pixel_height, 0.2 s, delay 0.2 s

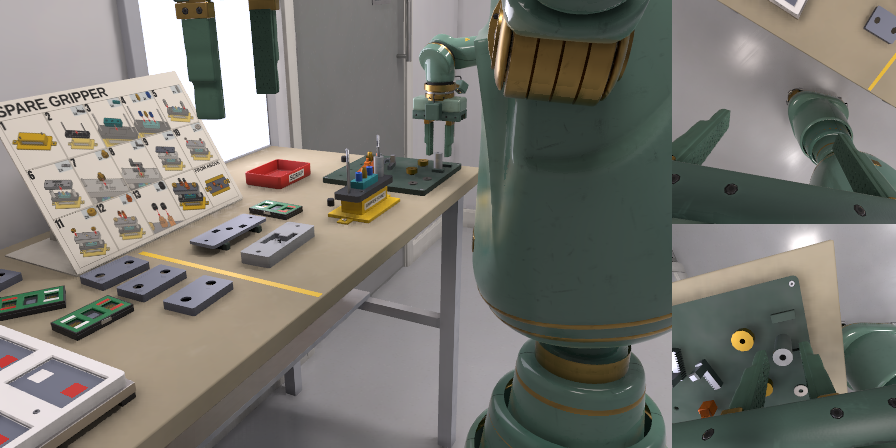R 219 355 1384, 0 100 0, 86 0 -51, 33. L -83 78 532, 0 100 0, 26 0 97, 110. Base. Camera 400, -1 35 94, 100 4 0

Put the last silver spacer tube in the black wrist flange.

R438154034500500500500 L240090323 B500500500
